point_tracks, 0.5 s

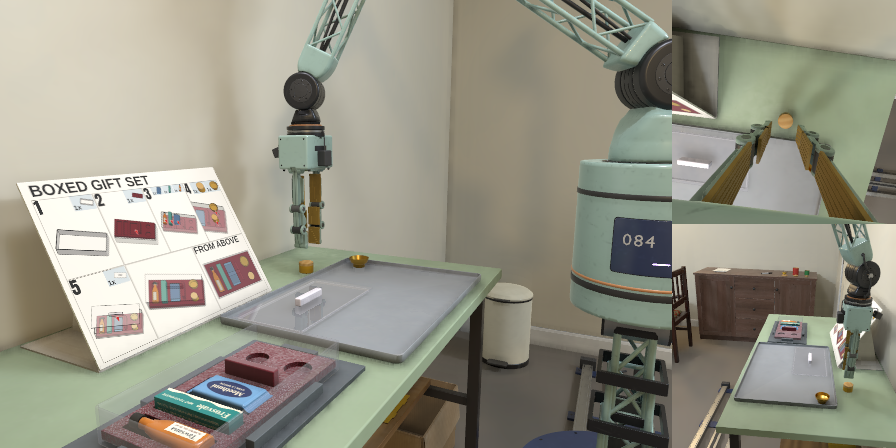R -68 28 1213, 1 99 16, 48 -14 86, 50. Base. Camera 328, -1 -99 -17
0: (306.0, 185.4, 1.195)
1: (299.4, 237.1, 1.183)
2: (314.6, 232.4, 1.243)
base: (0.000, 0.000, 0.000)

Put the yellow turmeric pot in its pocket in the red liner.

0: (305.0, 195.0, 1.203)
1: (298.0, 246.4, 1.194)
2: (313.2, 241.0, 1.254)
